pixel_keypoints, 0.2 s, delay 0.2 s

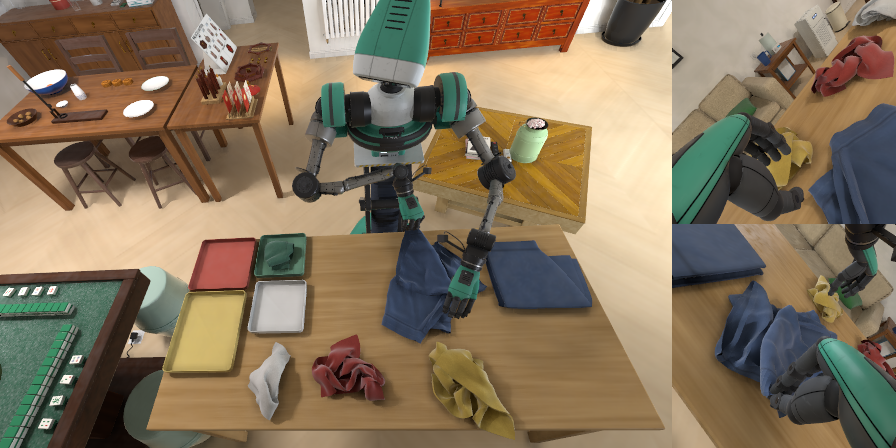R 291 4 1215, 10 61 79, 36 72 -60, 0, tips 15 39 125, 21 50 126, 7 48 126, -13 47 122, -28 49 109. L 350 246 995, -1 75 66, 49 -57 66, 40, tips 15 -19 124, 21 -74 125, 4 -74 126, -12 -75 122, -28 -77 109. Base. Camera 1108, -9 -61 -79

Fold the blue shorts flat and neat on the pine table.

R579470519575497518577503518t504537481i498479490m498489493r500500500 L619583506613607509607632504t500500500i500500500r500500500l500500500 B500500500
